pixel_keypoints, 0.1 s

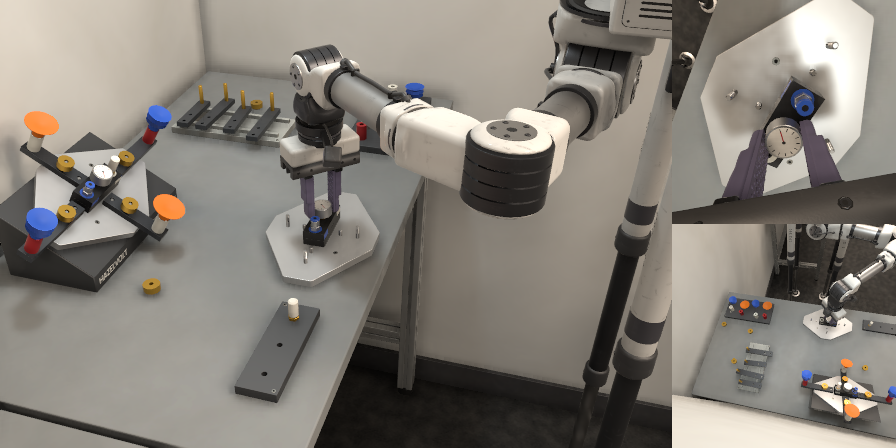R -23 -28 1202, 1 83 56, -90 26 -36, 30. Base. Camera 1573, -1 -83 -56

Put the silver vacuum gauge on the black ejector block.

R483371501490471496479476506
